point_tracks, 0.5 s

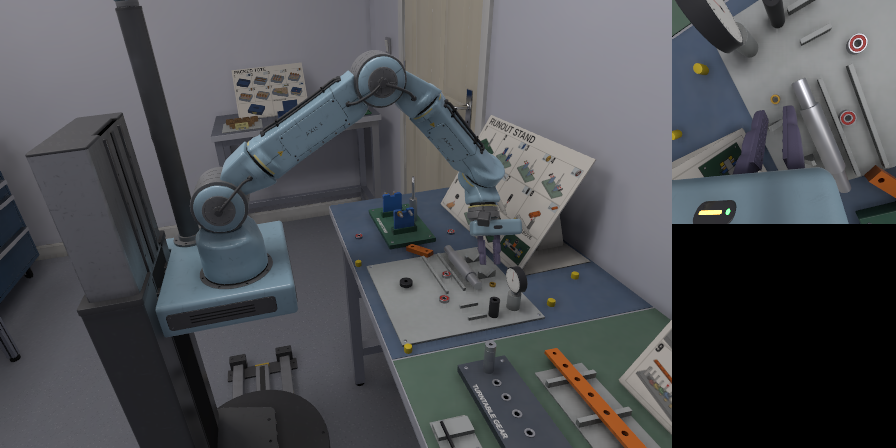R 334 79 981, 3 100 -7, -100 4 9, 19. Base. Camera 611, -8 -88 -46
0: (481.7, 204.8, 0.989)
1: (493.4, 257.9, 0.979)
2: (475.7, 258.5, 0.983)
base: (0.000, 0.000, 0.000)

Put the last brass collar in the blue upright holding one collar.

0: (484.0, 211.1, 0.995)
1: (496.7, 264.0, 0.978)
2: (478.8, 264.5, 0.983)
